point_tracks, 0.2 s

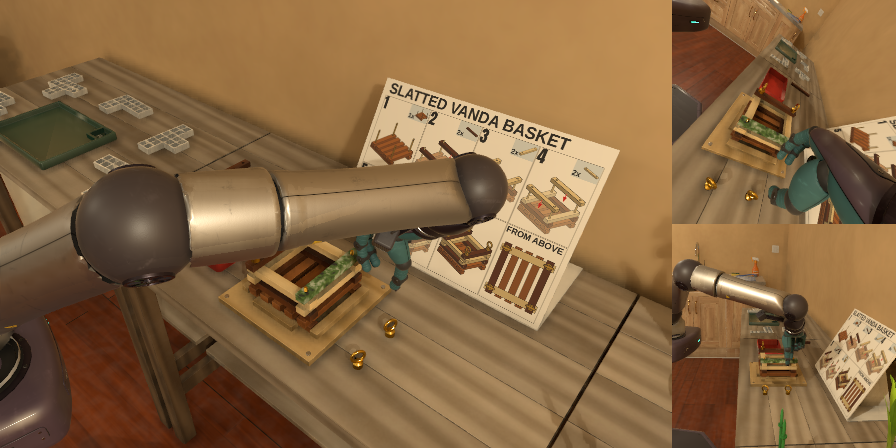R 68 69 801, -1 77 63, -61 -51 61, 37, tips 15 20 125, 24 73 125, 6 73 125, -10 40 66, -21 39 60. Base. Camera 672, -1 -79 -61
0: (387.4, 205.2, 0.725)
1: (395.1, 281.7, 0.783)
2: (369.1, 259.7, 0.818)
3: (0.015, 0.020, 0.125)
4: (0.024, 0.073, 0.125)
5: (0.006, 0.073, 0.125)
6: (-0.010, 0.040, 0.066)
7: (-0.021, 0.039, 0.060)
base: (0.000, 0.000, 0.000)

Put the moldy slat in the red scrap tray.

0: (350.7, 173.0, 0.724)
1: (364.2, 251.4, 0.783)
2: (335.3, 233.6, 0.814)
6: (-0.010, 0.040, 0.065)
